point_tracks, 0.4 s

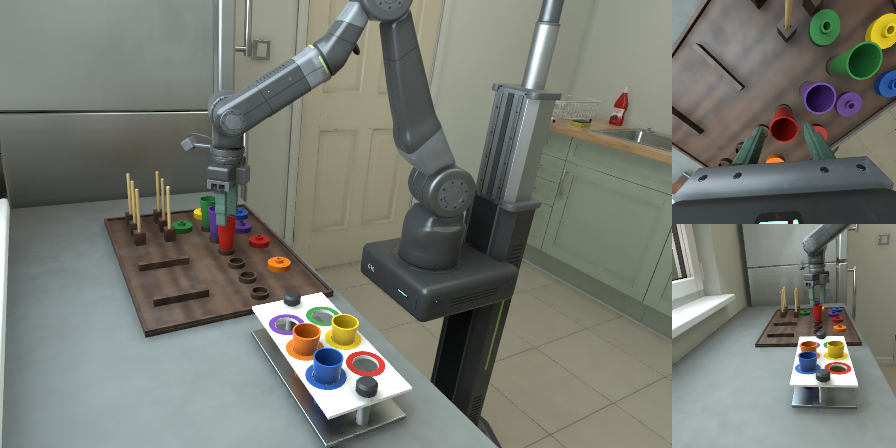R -237 -21 1085, -9 92 39, 15 -37 92, 56. Base. Camera 523, 9 -92 -39
0: (226.6, 159.9, 1.038)
1: (219.9, 219.6, 1.050)
2: (232.0, 207.1, 1.120)
base: (0.000, 0.000, 0.000)

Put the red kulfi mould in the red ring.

0: (226.6, 167.6, 1.045)
1: (219.8, 226.8, 1.056)
2: (231.8, 214.0, 1.126)
